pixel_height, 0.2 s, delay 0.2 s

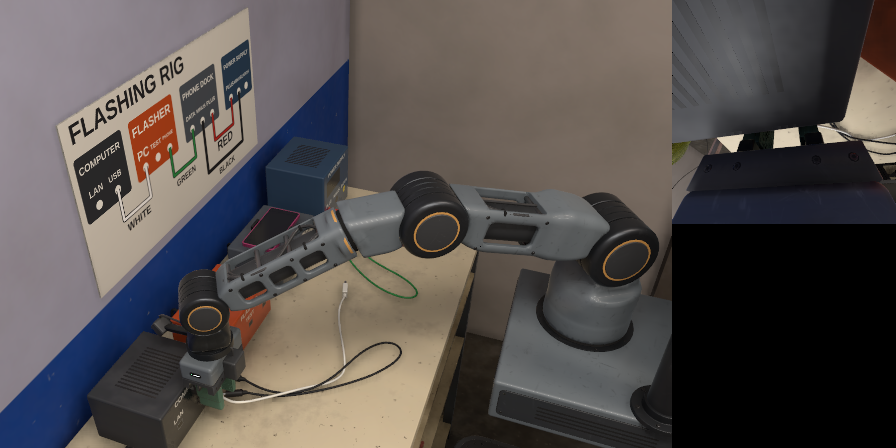R -184 817 718, 1 100 1, 35 -2 94, 28. Base. Camera 871, 0 57 82, 100 0 0

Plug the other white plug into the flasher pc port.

R217386063 B500500500
